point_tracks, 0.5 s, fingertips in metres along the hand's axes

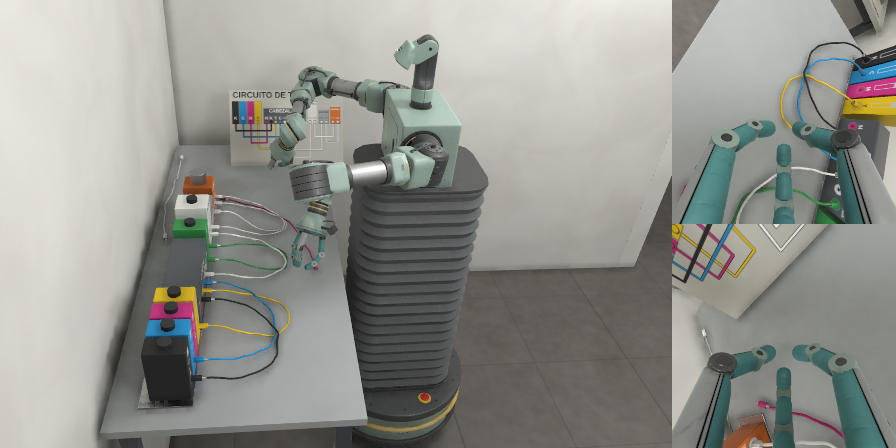R -226 -230 2218, -34 34 87, 37 91 -21, 23, tips 0 -19 146, 17 10 147, -17 10 146. L -101 113 1722, -29 95 -6, -28 -15 -95, 24, tips 0 20 147, 17 -10 147, -18 -10 147. Base. Camera 1181, 4 -83 -56
0: (283.0, 146.6, 2.113)
1: (272.4, 156.2, 2.223)
2: (276.4, 166.4, 2.214)
3 thumb: (0.000, -0.019, 0.146)
4 index: (0.017, 0.010, 0.147)
5 middle: (-0.017, 0.010, 0.146)
10: (312.4, 222.5, 1.729)
11: (297.6, 261.5, 1.701)
12: (302.7, 262.8, 1.743)
13 thumb: (0.000, 0.020, 0.147)
14 index: (0.017, -0.010, 0.147)
15 middle: (-0.018, -0.010, 0.147)
base: (0.000, 0.000, 0.000)

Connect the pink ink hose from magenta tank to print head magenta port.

0: (292.9, 144.5, 2.125)
1: (284.2, 152.9, 2.239)
2: (287.3, 163.5, 2.229)
3 thumb: (0.000, -0.020, 0.146)
4 index: (0.018, 0.010, 0.147)
10: (311.8, 206.5, 1.814)
11: (310.4, 245.4, 1.780)
12: (310.6, 246.3, 1.824)
13 thumb: (0.000, 0.020, 0.146)
